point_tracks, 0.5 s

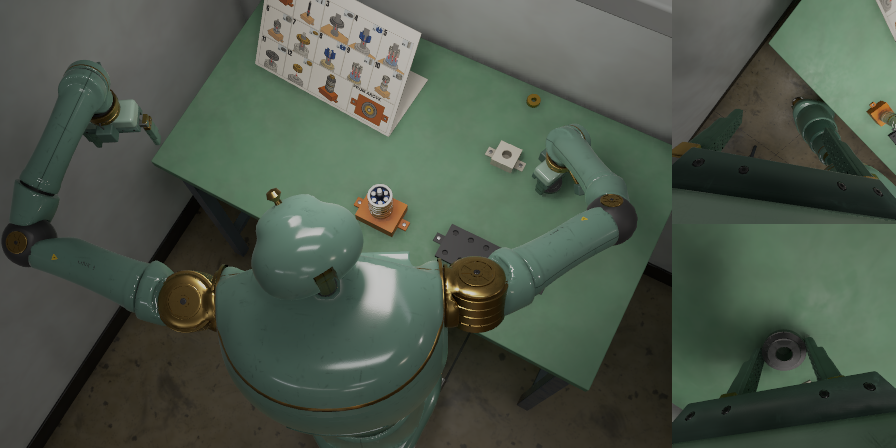R 516 -103 1779, 9 33 94, -78 61 -14, 58. L -419 -169 1484, 9 33 94, 100 -3 -8, 110. Base. Camera 2548, -9 -33 -94
0: (559.1, 159.7, 1.666)
1: (561.2, 170.5, 1.784)
2: (537.5, 190.0, 1.773)
10: (103.2, 110.1, 1.371)
11: (157.8, 137.2, 1.478)
12: (94.9, 140.0, 1.489)
base: (0.000, 0.000, 0.000)

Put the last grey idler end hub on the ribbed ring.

0: (554.4, 153.4, 1.629)
1: (555.3, 166.1, 1.746)
2: (534.4, 183.6, 1.736)
base: (0.000, 0.000, 0.001)
